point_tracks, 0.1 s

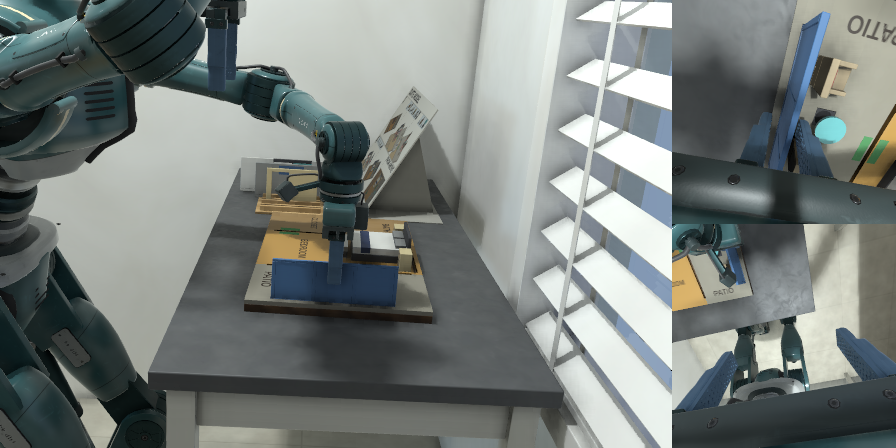R -146 -192 917, -7 95 31, 3 31 -95, 110. L -2 76 1121, -7 95 31, 1 -31 95, 28. Base. Camera 487, 7 -95 -31
0: (223.7, -23.6, 0.880)
1: (227.5, 69.4, 0.978)
2: (215.3, 80.4, 0.855)
10: (338.9, 198.0, 1.084)
11: (333.7, 265.4, 1.143)
12: (333.4, 276.6, 1.098)
base: (0.000, 0.000, 0.000)

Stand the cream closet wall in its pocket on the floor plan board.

10: (339.6, 188.9, 1.079)
11: (334.3, 257.0, 1.139)
12: (334.0, 267.9, 1.094)
